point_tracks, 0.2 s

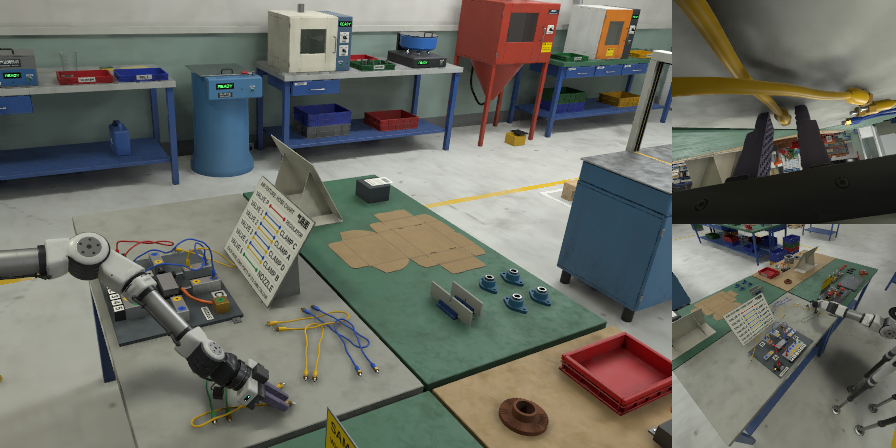R -129 429 1396, 75 55 37, -13 -43 89, 22. Base. Camera 1003, 5 -90 -43
0: (241.8, 377.8, 1.352)
1: (282.2, 406.6, 1.378)
2: (281.4, 394.4, 1.415)
base: (0.000, 0.000, 0.000)

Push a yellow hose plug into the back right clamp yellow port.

0: (242.4, 378.0, 1.353)
1: (282.5, 403.5, 1.388)
2: (282.2, 397.7, 1.406)
